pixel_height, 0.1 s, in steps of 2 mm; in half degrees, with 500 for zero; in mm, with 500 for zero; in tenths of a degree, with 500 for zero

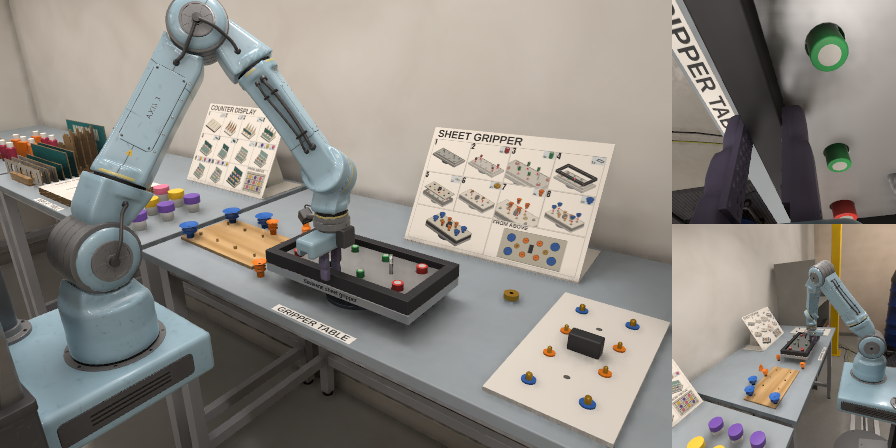R -21 437 877, 1 100 1, 66 -1 75, 19. Base. Camera 1370, -1 37 93, 100 4 0

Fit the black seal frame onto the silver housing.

R333268466500500500511
